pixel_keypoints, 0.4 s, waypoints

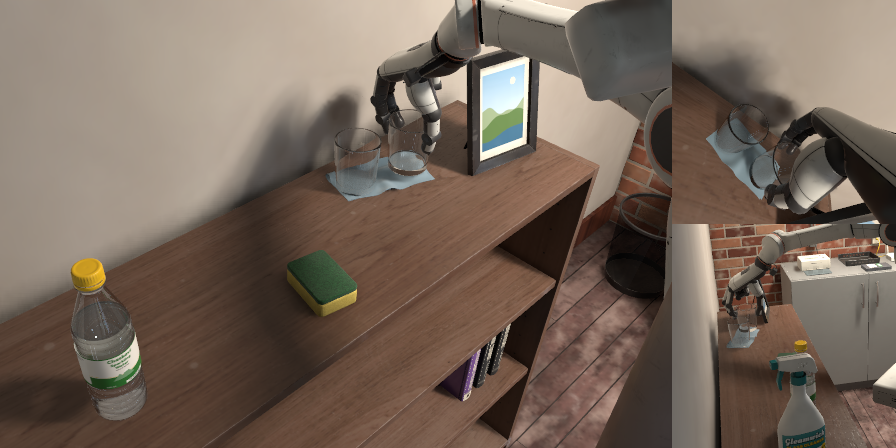R 127 -160 1167, 11 71 69, -59 -52 62, 68, tips 22 20 177, 34 109 178, 9 110 178, -14 61 79, -31 60 72. Camera 1631, 3 -79 -62

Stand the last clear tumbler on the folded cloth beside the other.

R569279505585382509558354501t501522497i499489499m500489498r500500500l501499501
